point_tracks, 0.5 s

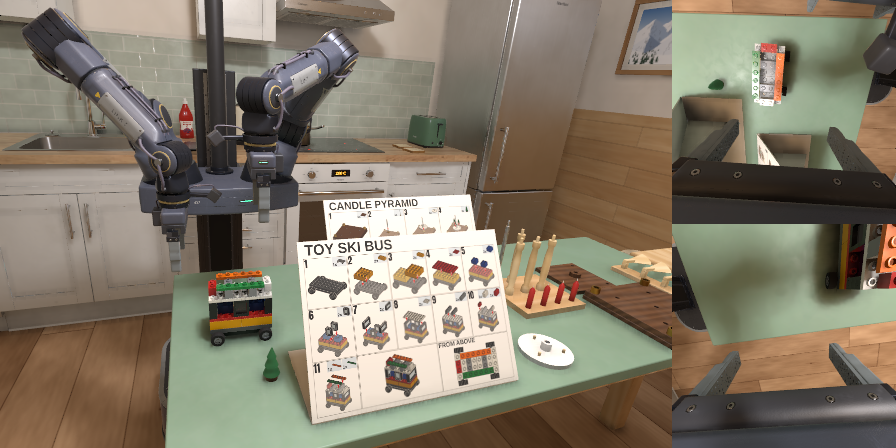R -363 71 918, -7 94 35, 28 35 -89, 110. L -158 -35 838, -6 94 34, -27 -35 90, 110. Base. Camera 1298, 6 -94 -34
0: (173.5, 204.1, 0.876)
1: (179.2, 242.6, 0.976)
2: (174.9, 266.4, 0.860)
10: (259.3, 149.0, 0.797)
11: (256.7, 197.3, 0.896)
12: (263.2, 216.4, 0.780)
base: (0.000, 0.000, 0.000)

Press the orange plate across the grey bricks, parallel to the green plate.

0: (173.5, 204.4, 0.876)
1: (179.4, 242.7, 0.976)
2: (175.1, 266.6, 0.860)
10: (310.7, 128.4, 0.845)
11: (302.4, 176.2, 0.945)
12: (315.0, 191.4, 0.829)
